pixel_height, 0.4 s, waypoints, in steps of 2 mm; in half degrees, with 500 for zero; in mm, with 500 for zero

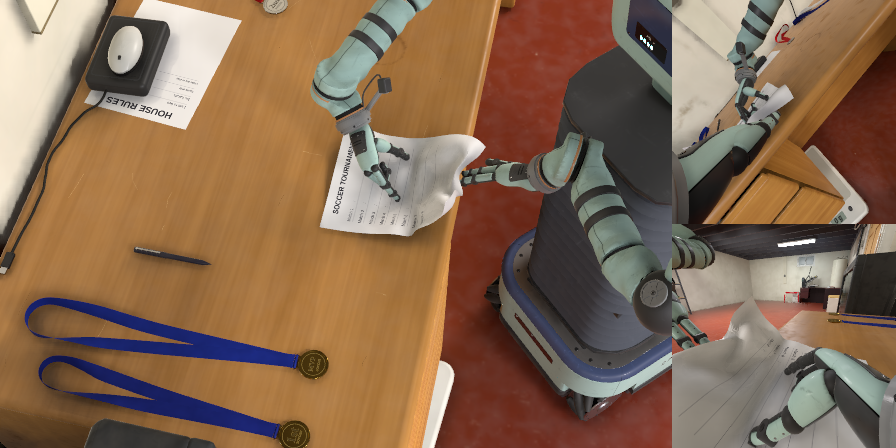R 23 1490 939, 69 71 -16, -21 -1 -98, 52, tips 14 -5 104, 13 83 105, 5 36 62. L 211 1483 886, 0 100 0, 95 0 -32, 26, tips 47 -87 63, 23 -122 80, 4 -129 86. Camera 2253, -5 87 49, 100 6 0

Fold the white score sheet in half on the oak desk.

R399175381500500500499t498500500i500500500m500500500 L491183402t500500499i500501500m500501500
